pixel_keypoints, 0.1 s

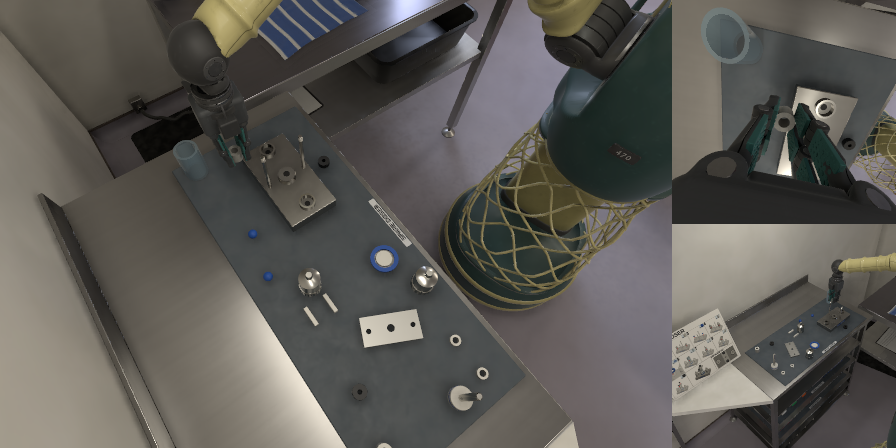R -201 -147 776, -2 43 90, 87 -45 23, 22. Camera 755, 2 -43 -90

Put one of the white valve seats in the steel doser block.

R398310516406377517416370511
